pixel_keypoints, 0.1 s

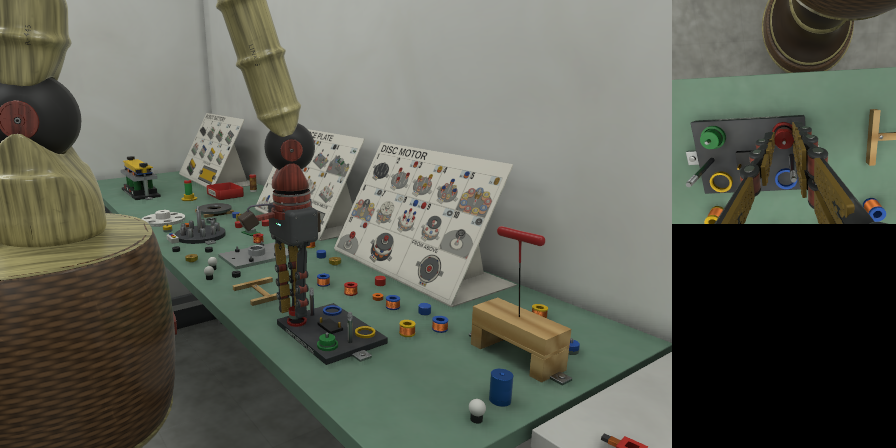R -71 140 954, 2 96 28, -54 -23 81, 24. Base. Camera 449, -1 -96 -28

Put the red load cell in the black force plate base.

R458526502462624512458619492
